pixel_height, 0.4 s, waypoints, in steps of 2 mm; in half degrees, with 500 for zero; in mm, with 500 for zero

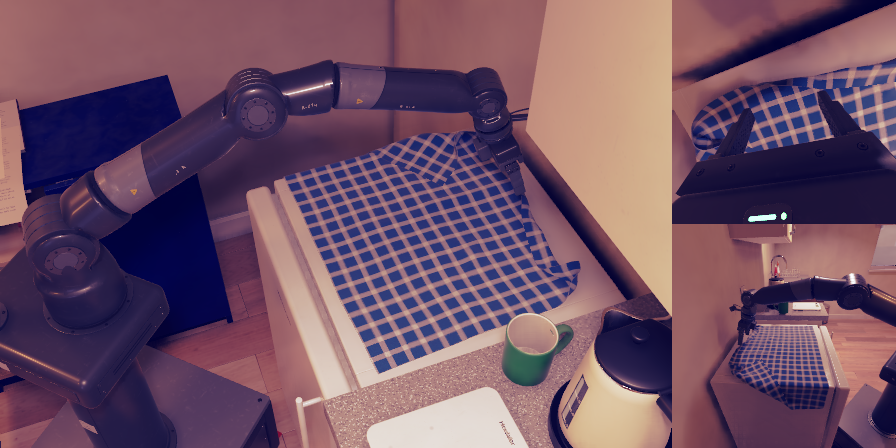R 290 1112 1144, 32 95 7, 25 -1 -97, 87. Camera 2038, -3 74 68, 100 5 0

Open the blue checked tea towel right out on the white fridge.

R444150489489490538478
